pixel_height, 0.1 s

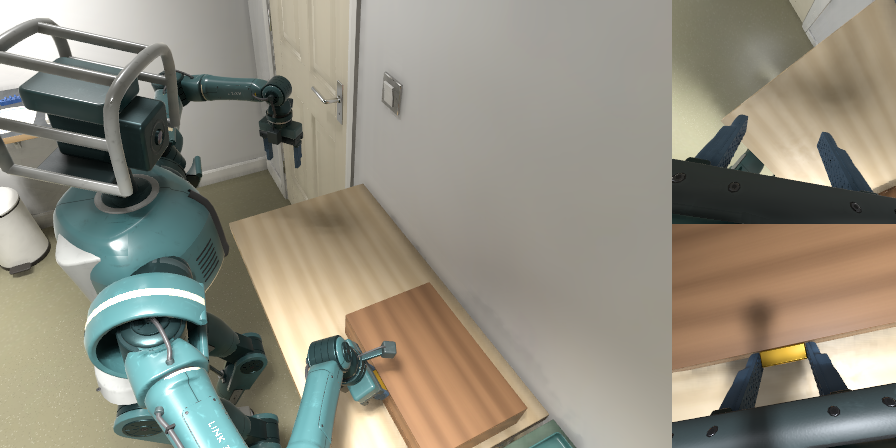R 85 863 420, 45 87 21, 42 0 -91, 50. L -146 732 1019, 0 100 0, 91 0 -42, 80. Base. Camera 944, 0 70 72, 100 0 0

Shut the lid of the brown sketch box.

R374381081500499500490 L283158212 B500500500
